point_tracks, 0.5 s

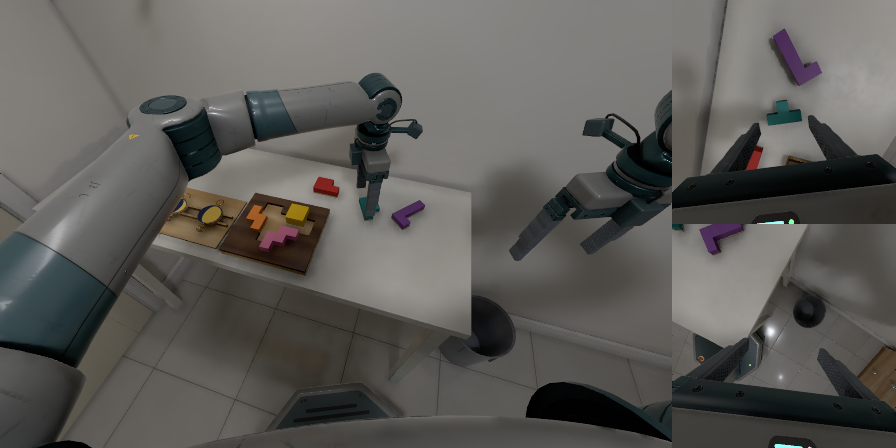R 395 45 494, 0 62 79, 100 -8 6, 128. L 76 -69 704, 0 61 79, 16 78 -61, 89. Camera 566, 0 -61 -79
0: (605.2, 202.9, 0.400)
1: (514.4, 251.1, 0.490)
2: (592.0, 244.4, 0.499)
10: (369.1, 158.8, 0.610)
11: (369.6, 212.0, 0.671)
12: (360.0, 181.6, 0.737)

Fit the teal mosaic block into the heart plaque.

0: (605.1, 203.0, 0.400)
1: (514.3, 251.2, 0.490)
2: (591.9, 244.3, 0.499)
10: (367.4, 168.9, 0.631)
11: (368.2, 219.6, 0.692)
12: (359.2, 189.4, 0.758)
